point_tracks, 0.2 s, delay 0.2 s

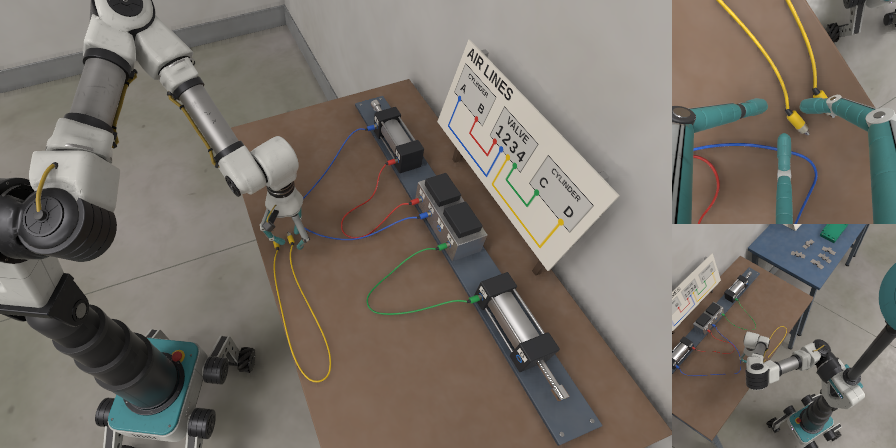R -110 38 1114, 4 57 82, -66 -60 45, 39, tips 0 -26 200, 22 13 200, -22 13 200. Base. Camera 968, -4 -57 -82
0: (285.4, 210.1, 1.016)
1: (298.9, 245.4, 1.101)
2: (284.7, 231.0, 1.127)
3: (0.000, -0.026, 0.200)
4: (0.022, 0.013, 0.200)
5: (-0.022, 0.013, 0.200)
base: (0.000, 0.000, 0.000)

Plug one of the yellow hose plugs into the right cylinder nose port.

0: (286.1, 215.6, 1.036)
1: (298.2, 248.8, 1.123)
2: (286.6, 236.5, 1.146)
3: (0.000, -0.021, 0.199)
4: (0.019, 0.011, 0.200)
5: (-0.018, 0.011, 0.200)
